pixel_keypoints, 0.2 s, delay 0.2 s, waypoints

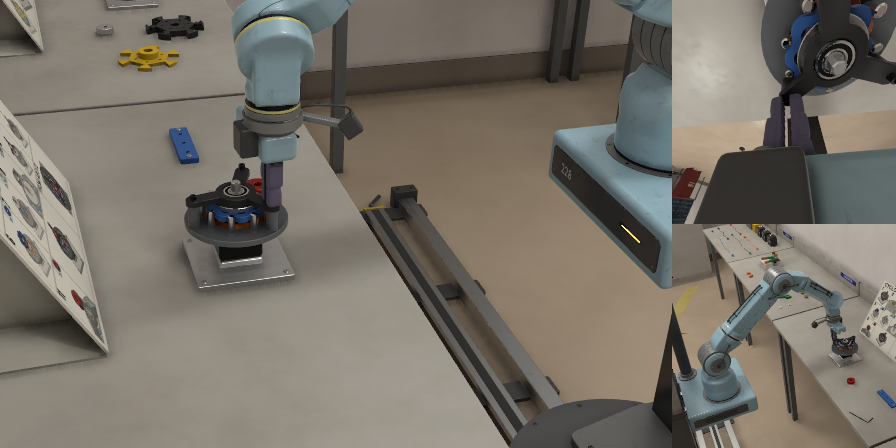R -75 -36 1328, -3 87 49, -37 -46 81, 7. Base. Camera 743, 2 -87 -49

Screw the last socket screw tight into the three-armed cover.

R433315500431461502437448500 B500500500
